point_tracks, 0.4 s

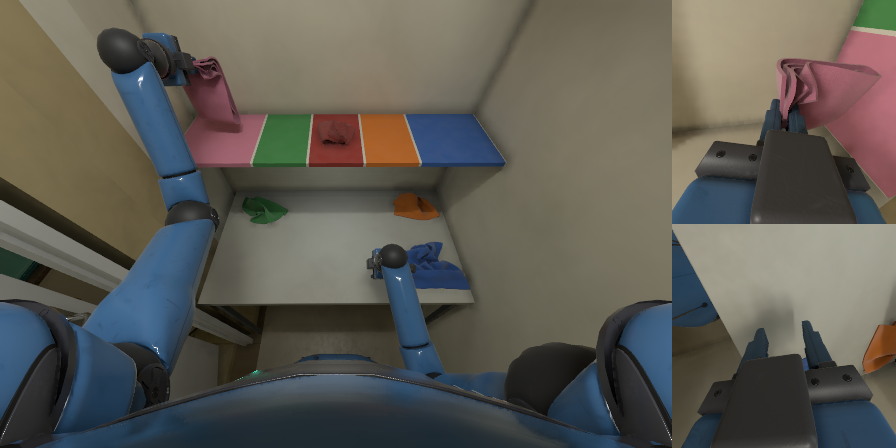R 143 162 825, -5 31 95, 1 -95 32, 50. L -387 -422 594, -4 -53 85, 2 85 53, 13. Base. Head 0 54. Camera 1697, 0 -58 -81
0: (382.1, 262.1, 0.711)
1: (374.4, 276.7, 0.814)
2: (373.6, 257.4, 0.836)
10: (161.3, 59.8, 0.492)
11: (191.5, 71.6, 0.603)
12: (186.9, 56.2, 0.585)
base: (0.000, 0.000, 0.000)
head: (0.001, 0.948)

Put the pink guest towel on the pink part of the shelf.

0: (382.2, 262.1, 0.711)
1: (374.4, 276.7, 0.814)
2: (373.6, 257.4, 0.836)
10: (173.9, 54.6, 0.532)
11: (200.0, 66.8, 0.643)
12: (196.6, 54.2, 0.628)
